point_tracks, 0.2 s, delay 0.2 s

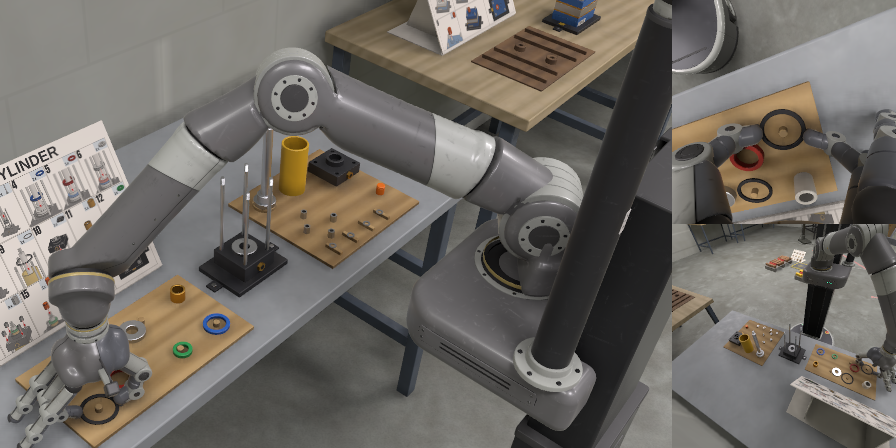R -380 292 1346, -9 78 62, -87 24 -43, 50, tips 0 -39 161, 30 119 162, 0 34 161, -30 119 162. Base. Camera 1101, 10 -78 -62
0: (90.3, 354.8, 1.272)
1: (118.3, 399.1, 1.361)
2: (74.8, 413.7, 1.331)
3: (0.000, -0.039, 0.161)
4: (0.030, 0.119, 0.162)
5: (0.000, 0.034, 0.161)
6: (-0.030, 0.119, 0.162)
base: (0.000, 0.000, 0.000)

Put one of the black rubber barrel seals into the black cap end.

0: (104.2, 326.5, 1.272)
1: (125.4, 372.5, 1.360)
2: (91.8, 384.2, 1.335)
3: (0.000, -0.035, 0.160)
4: (0.030, 0.106, 0.171)
5: (0.000, 0.028, 0.159)
6: (-0.030, 0.106, 0.171)
